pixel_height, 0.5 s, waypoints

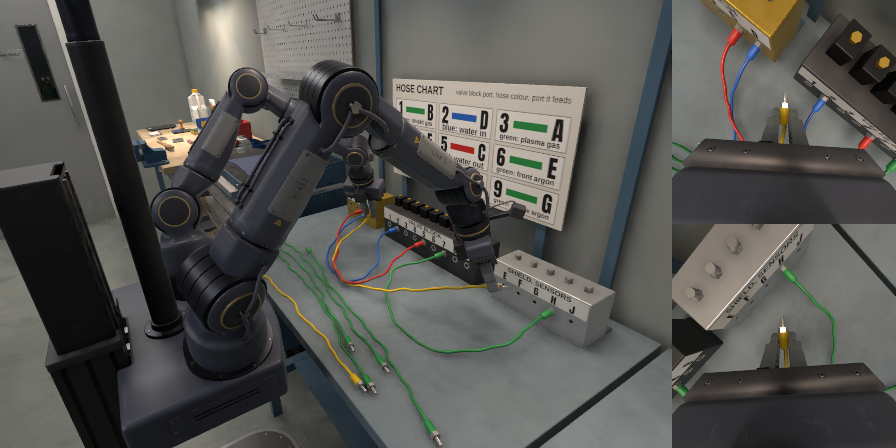R 288 467 701, 34 94 -6, -19 0 -98, 12. L 70 468 1118, 15 94 31, 89 1 -46, 12. Base. Camera 575, -3 41 91, 100 7 0

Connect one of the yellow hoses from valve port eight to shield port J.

R537302109501454501488 L402228108499539500488 B500500500
